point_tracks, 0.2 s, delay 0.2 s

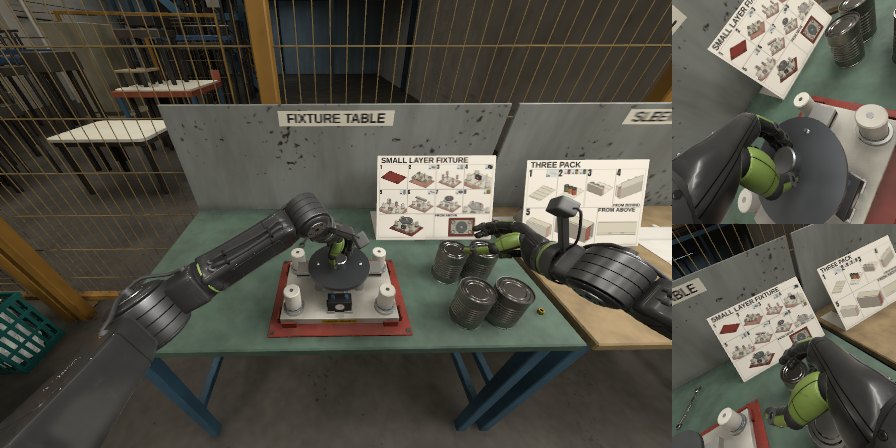R 304 36 533, -61 13 78, 67 -45 59, 63, tips 15 8 124, 24 86 125, 7 86 125, -10 40 66, -21 39 60. L 10 91 621, -3 79 61, -51 51 -69, 31, tips 15 -23 124, 25 -68 126, 6 -70 126, -10 -43 56, -22 -42 51. Base. Camera 583, 0 -80 -60
0: (543.1, 234.1, 0.439)
1: (466.7, 248.8, 0.509)
2: (479.2, 230.5, 0.558)
3: (0.015, 0.008, 0.124)
4: (0.024, 0.086, 0.125)
5: (0.007, 0.086, 0.125)
6: (-0.010, 0.040, 0.066)
7: (-0.021, 0.039, 0.060)
10: (340.6, 221.0, 0.549)
11: (333.6, 264.7, 0.604)
12: (343.5, 252.5, 0.639)
13: (0.015, -0.023, 0.124)
14: (0.025, -0.068, 0.126)
15: (0.006, -0.070, 0.126)
16: (-0.010, -0.043, 0.056)
17: (-0.022, -0.042, 0.051)
base: (0.000, 0.000, 0.000)

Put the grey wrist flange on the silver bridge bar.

0: (543.3, 234.2, 0.439)
1: (466.7, 249.0, 0.508)
2: (479.3, 230.5, 0.557)
5: (0.006, 0.086, 0.125)
7: (-0.021, 0.039, 0.059)
10: (340.8, 220.7, 0.548)
11: (333.6, 264.7, 0.603)
12: (343.8, 252.2, 0.639)
13: (0.015, -0.020, 0.124)
14: (0.025, -0.070, 0.126)
15: (0.006, -0.072, 0.126)
